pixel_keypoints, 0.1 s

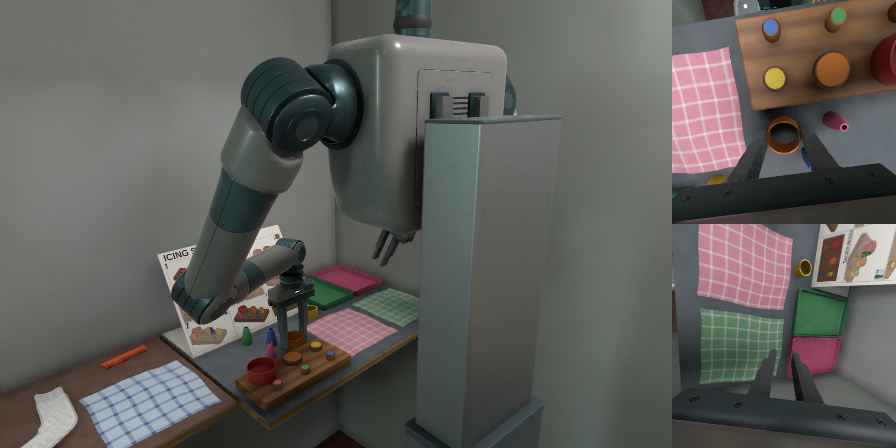R 145 114 1446, -29 79 53, -62 -58 52, 28. L -119 324 1247, 2 96 26, -71 20 -68, 57. Base. Camera 658, -2 -97 -26

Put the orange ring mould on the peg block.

R556508500548557500538544500 L455611501448676503467663498 B500500500
